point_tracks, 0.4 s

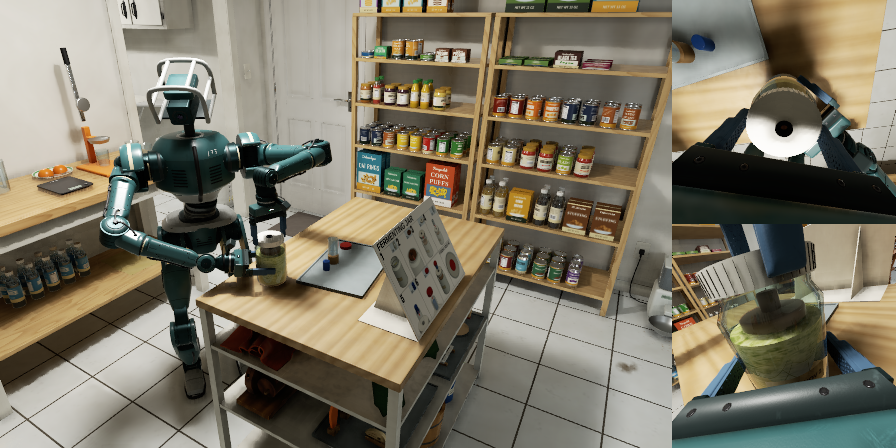R -222 131 1569, 97 1 23, 21 42 -88, 103. L -219 44 1530, 0 91 42, -80 25 -54, 92. Base. Camera 840, -1 -91 -42
0: (233.1, 261.9, 1.541)
1: (268.0, 252.9, 1.624)
2: (271.0, 271.0, 1.515)
10: (266.2, 202.4, 1.480)
11: (253.2, 240.8, 1.499)
12: (283.2, 231.8, 1.560)
base: (0.000, 0.000, 0.000)

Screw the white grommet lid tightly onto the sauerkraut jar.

0: (233.0, 263.1, 1.543)
1: (268.0, 255.0, 1.622)
2: (270.7, 271.9, 1.521)
10: (266.3, 203.6, 1.480)
11: (253.5, 236.4, 1.537)
12: (283.7, 238.2, 1.524)
